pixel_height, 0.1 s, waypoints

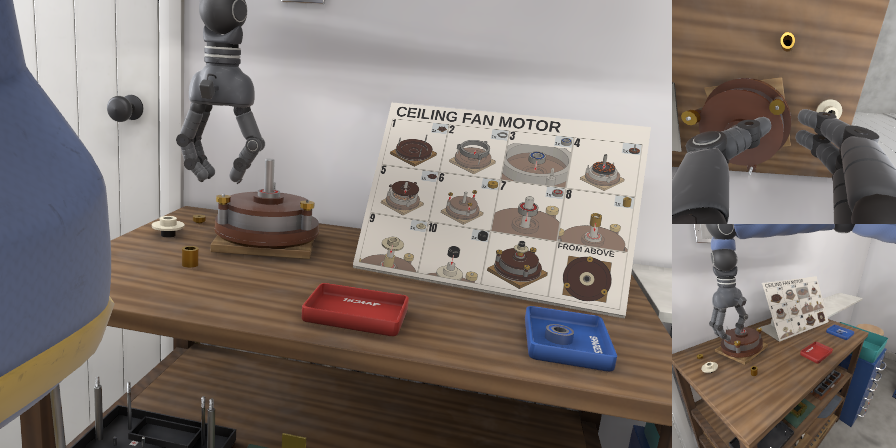R -186 214 1098, 0 100 0, -98 0 21, 34, tips 0 -29 176, 15 28 178, -15 27 178. Base. Camera 350, 2 26 96, 100 -7 0

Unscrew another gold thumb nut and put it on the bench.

R222168138499560501501t500500500i500499500m500499500 B500501500
